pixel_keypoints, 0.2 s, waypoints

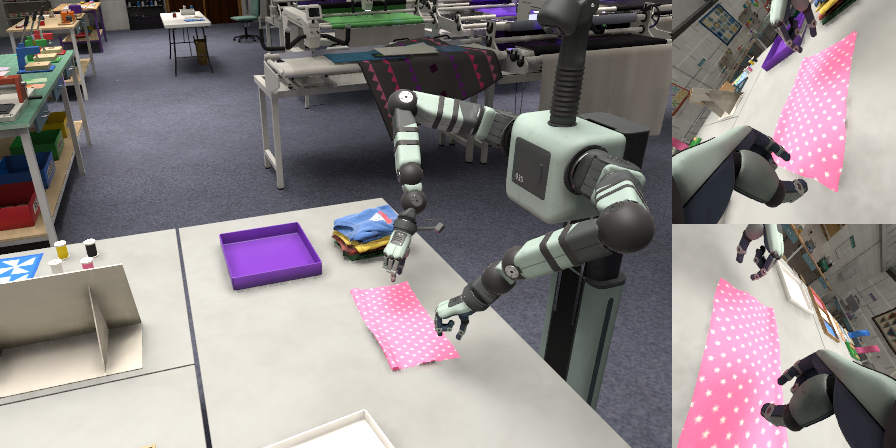R 163 136 1548, -5 88 47, -49 38 -78, 17, tips 12 19 105, 13 60 106, 5 37 62, -8 34 55. L 265 256 1342, 2 90 44, 94 12 -31, 18, tips 13 -18 105, 13 -61 106, 6 -37 62, -8 -34 55. Base. Camera 893, -3 -90 -44

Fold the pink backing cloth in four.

R561523481557577480553584483t500500500i500500500m500500500r500500500 L618597497624665495604658499t500500500i500500500m500500499r500500499 B500500500
